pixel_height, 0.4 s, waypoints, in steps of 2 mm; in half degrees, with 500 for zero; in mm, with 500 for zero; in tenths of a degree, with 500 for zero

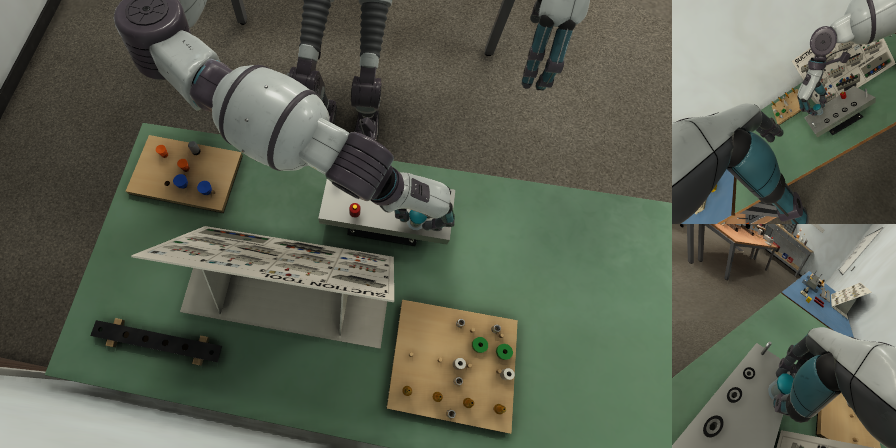R 132 868 346, -1 100 0, 99 1 -14, 25, tips 21 36 153, 34 82 154, 8 81 154. L 326 663 580, 0 100 0, 19 0 98, 119, tips 21 14 152, 30 -130 154, 6 -130 154. Base. Camera 1772, -3 93 36, 100 3 0

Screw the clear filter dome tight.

R416216452500533499486t502515496i499493498m500493498 L536045554500500500500 B499500500
